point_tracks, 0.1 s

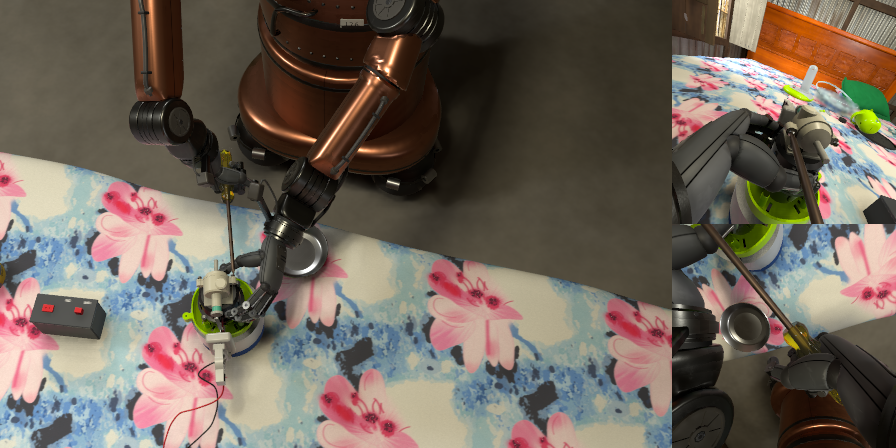R -126 -69 1294, 90 10 42, -42 47 78, 0, tips 29 46 96, 17 34 55, 5 33 55, -7 29 51. L -170 108 1216, -87 47 14, -37 -83 42, 56, tips 13 -4 105, 17 -72 105, 4 -73 106, -11 -75 103. Camera 1273, 1 -45 -89
0: (186.9, 171.8, 1.244)
1: (260.5, 178.0, 1.286)
2: (256.4, 184.2, 1.302)
3: (0.029, 0.046, 0.096)
4: (0.017, 0.034, 0.055)
5: (0.005, 0.033, 0.055)
6: (-0.007, 0.029, 0.051)
10: (292.3, 257.5, 1.198)
11: (217.6, 272.2, 1.232)
12: (232.9, 314.7, 1.200)
13: (0.013, -0.004, 0.105)
14: (0.017, -0.072, 0.105)
15: (0.004, -0.073, 0.106)
16: (-0.011, -0.075, 0.103)

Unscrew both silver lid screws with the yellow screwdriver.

0: (188.8, 169.2, 1.234)
1: (258.5, 180.9, 1.294)
2: (252.6, 186.7, 1.308)
3: (0.029, 0.048, 0.096)
4: (0.018, 0.036, 0.050)
5: (0.006, 0.035, 0.049)
6: (-0.008, 0.033, 0.048)
10: (291.8, 257.1, 1.200)
11: (218.6, 275.8, 1.230)
12: (230.9, 309.8, 1.204)
13: (0.015, -0.036, 0.100)
14: (0.016, -0.051, 0.103)
15: (0.004, -0.061, 0.104)
16: (-0.011, -0.072, 0.103)
